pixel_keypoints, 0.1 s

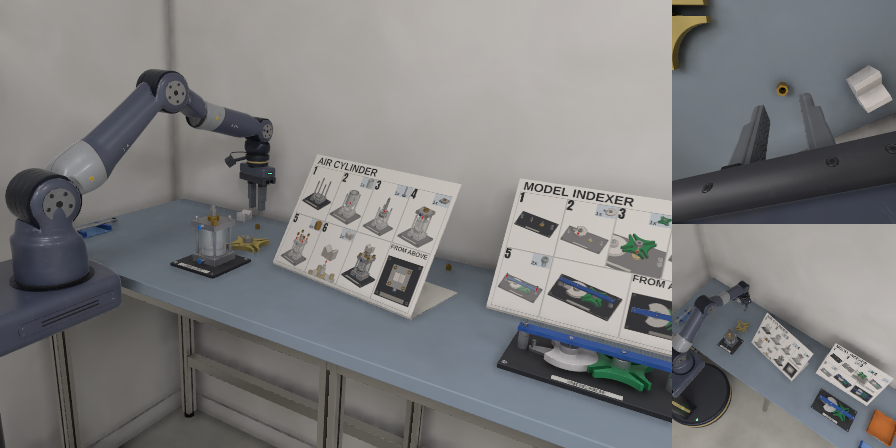R -235 -56 1661, -5 95 29, -73 -24 64, 32. Base. Camera 523, 5 -95 -30

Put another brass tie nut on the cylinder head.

R421422504426483504415478504 B500500500
